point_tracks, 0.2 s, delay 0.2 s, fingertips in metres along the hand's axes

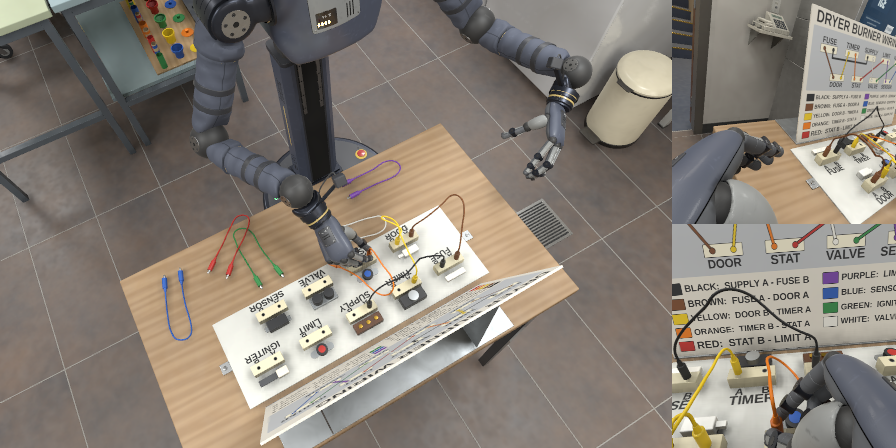R 72 68 1172, 67 29 68, 15 85 -50, 1, tips 16 34 124, 16 57 126, 7 44 68, -10 42 60, -21 40 54. L 421 -165 1183, -74 52 43, -27 -81 53, 96, tips 15 12 123, 21 -106 124, 4 -106 125, -13 -107 122, -28 -104 102. Camera 1131, -4 -46 -89
0: (330.8, 238.6, 1.090)
1: (365.5, 248.4, 1.177)
2: (367.1, 256.6, 1.166)
3 thumb: (0.016, 0.034, 0.124)
4 index: (0.016, 0.057, 0.126)
5 middle: (0.007, 0.044, 0.068)
6 ring: (-0.010, 0.042, 0.060)
7 little: (-0.021, 0.040, 0.054)
10: (564.5, 120.5, 1.131)
11: (505.4, 134.2, 1.213)
12: (528.2, 170.8, 1.152)
13 thumb: (0.015, 0.012, 0.123)
14 index: (0.021, -0.106, 0.124)
15 middle: (0.004, -0.106, 0.125)
16 ring: (-0.013, -0.107, 0.122)
17 little: (-0.028, -0.104, 0.102)

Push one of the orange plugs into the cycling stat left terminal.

0: (330.4, 240.2, 1.096)
1: (364.9, 250.0, 1.183)
2: (366.5, 257.7, 1.173)
3 thumb: (0.016, 0.044, 0.121)
4 index: (0.018, 0.046, 0.122)
5 middle: (0.007, 0.044, 0.064)
6 ring: (-0.010, 0.042, 0.058)
7 little: (-0.021, 0.041, 0.053)
10: (564.5, 120.5, 1.131)
11: (505.4, 134.3, 1.213)
12: (528.2, 170.9, 1.152)
